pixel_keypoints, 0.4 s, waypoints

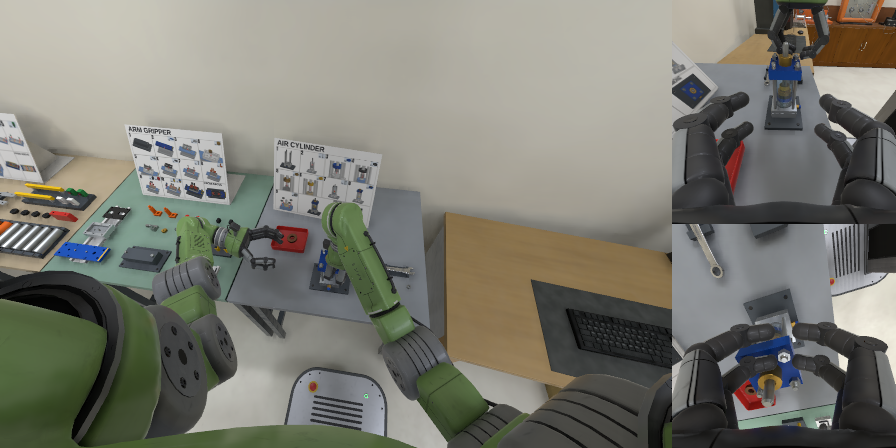R 16 140 749, 0 59 81, -41 74 -54, 15, tips 18 -15 130, 18 16 130, -18 16 131, -18 -15 131. L -193 84 777, 96 26 13, -14 80 -58, 72, tips 18 44 147, 18 -44 147, -18 -43 147, -18 44 146. Base. Camera 839, 0 -59 -81

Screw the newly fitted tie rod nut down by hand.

R505537501505561497503572504t500505500i500495500m500495500r500505500 L401524500435555503443522496t500500500i500500500m500500500r500500501 B500500500
